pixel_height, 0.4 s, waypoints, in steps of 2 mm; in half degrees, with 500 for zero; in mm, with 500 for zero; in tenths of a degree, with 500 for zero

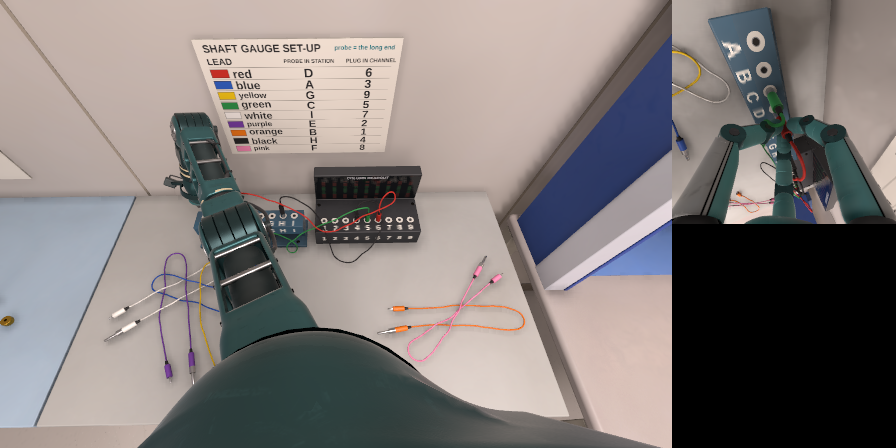R -265 635 493, 22 94 26, 62 -34 71, 6, tips 0 -10 151, 11 6 152, -10 5 152. Base. Camera 1636, 0 83 56, 100 0 0

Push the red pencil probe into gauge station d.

R234208490500500500529t500528480i463479467m536479466 B500500500
